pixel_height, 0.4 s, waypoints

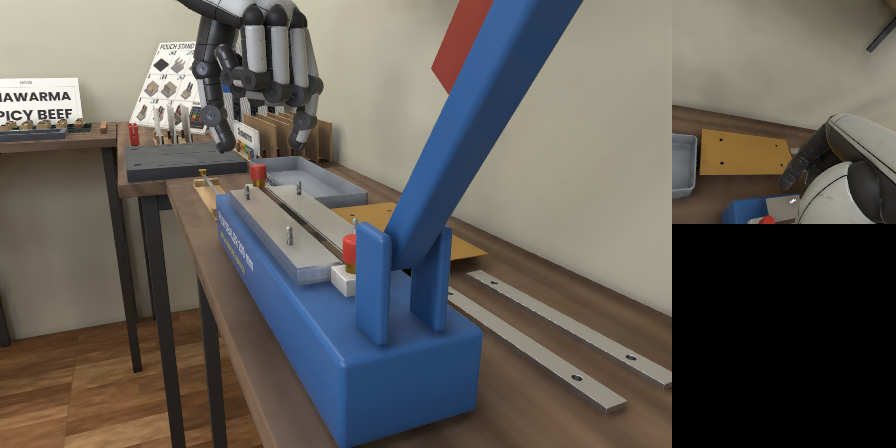R -76 75 555, 7 100 1, 97 -7 -24, 42, tips 22 18 177, 22 101 178, 8 61 106, -14 57 94, -30 55 85. Base. Camera 205, 0 31 95, 100 0 0

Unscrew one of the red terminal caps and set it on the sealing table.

R261134128500541504478t500517500i500490500m500500501r500500500l500500500 B500500500
